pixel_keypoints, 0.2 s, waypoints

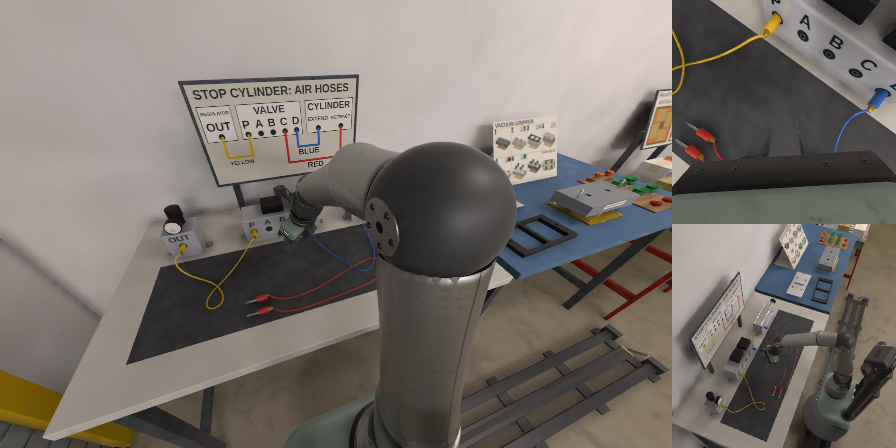R -132 52 668, -36 57 74, 50 -55 67, 31. Base. Head -18 39. Camera 1398, 0 -78 -63

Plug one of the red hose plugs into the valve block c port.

R458502473442551457450532466 B500499500 E501500
